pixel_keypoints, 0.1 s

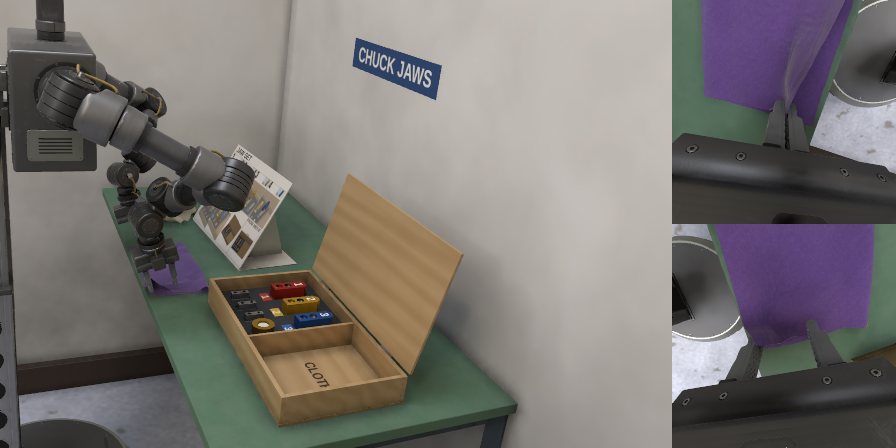R -464 159 1839, 6 81 58, 90 -29 32, 54. L -585 49 2083, 19 93 32, -90 30 -32, 2. Base. Camera 880, 12 -93 -35

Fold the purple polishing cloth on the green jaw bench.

R318534500313594499341579501 L296467500297527497317518503 B500500500
